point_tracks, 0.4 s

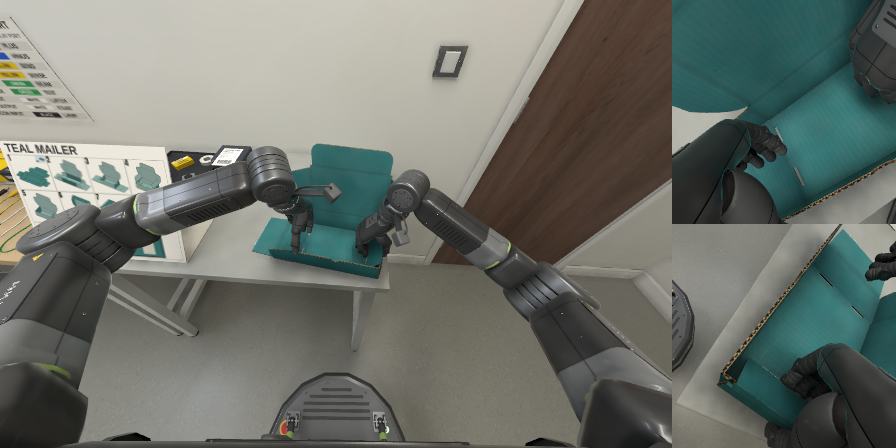R 112 81 616, 33 66 68, -93 8 37, 20, tips 15 29 123, 21 64 123, 5 63 123, -13 68 121, -28 71 109. L -85 35 558, -6 85 52, -18 51 -84, 77, tips 15 -2 125, 21 -94 125, 4 -95 125, -13 -95 122, -28 -95 107. Base. Camera 1384, 0 -67 -75
0: (365.3, 223.7, 0.535)
1: (382.8, 252.1, 0.609)
2: (368.5, 252.6, 0.623)
3: (0.015, 0.029, 0.123)
4: (0.021, 0.064, 0.123)
5: (0.005, 0.063, 0.123)
6: (-0.013, 0.068, 0.121)
7: (-0.028, 0.071, 0.109)
10: (299.7, 192.6, 0.495)
11: (294.5, 248.8, 0.517)
12: (306.5, 226.9, 0.599)
13: (0.015, -0.002, 0.125)
14: (0.021, -0.094, 0.125)
15: (0.004, -0.095, 0.125)
16: (-0.013, -0.095, 0.122)
17: (-0.028, -0.095, 0.107)
base: (0.000, 0.000, 0.000)

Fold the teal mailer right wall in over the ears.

0: (365.1, 224.8, 0.537)
1: (380.2, 252.9, 0.614)
2: (371.2, 253.2, 0.623)
3: (0.016, 0.053, 0.115)
4: (0.021, 0.058, 0.123)
5: (0.005, 0.061, 0.123)
6: (-0.012, 0.062, 0.119)
7: (-0.027, 0.068, 0.108)
10: (313.0, 210.0, 0.512)
11: (307.3, 263.8, 0.533)
12: (317.4, 240.4, 0.616)
13: (0.015, 0.000, 0.125)
14: (0.021, -0.093, 0.125)
15: (0.004, -0.094, 0.125)
16: (-0.013, -0.094, 0.122)
